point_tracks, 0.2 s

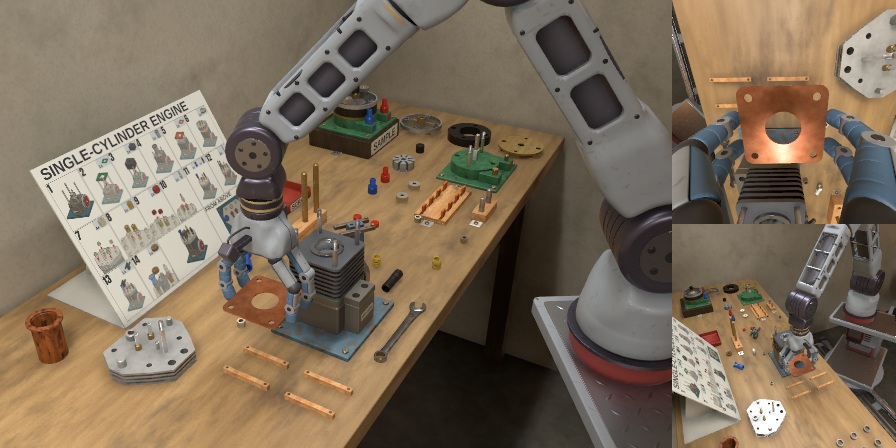R -104 108 1037, -1 86 52, -87 -26 41, 93, tips 19 -55 147, 18 54 147, -18 54 147, -18 -55 147. Base. Camera 761, 0 -86 -52
0: (262.3, 227.1, 0.975)
1: (297.9, 307.0, 1.014)
2: (235.3, 284.1, 1.060)
3: (0.019, -0.055, 0.147)
4: (0.018, 0.054, 0.147)
5: (-0.018, 0.054, 0.147)
6: (-0.018, -0.055, 0.147)
base: (0.000, 0.000, 0.000)

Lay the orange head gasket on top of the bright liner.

0: (265.0, 197.2, 0.959)
1: (296.9, 278.0, 1.000)
2: (241.6, 259.0, 1.041)
3: (0.019, -0.053, 0.147)
4: (0.018, 0.050, 0.147)
5: (-0.018, 0.049, 0.148)
6: (-0.018, -0.050, 0.147)
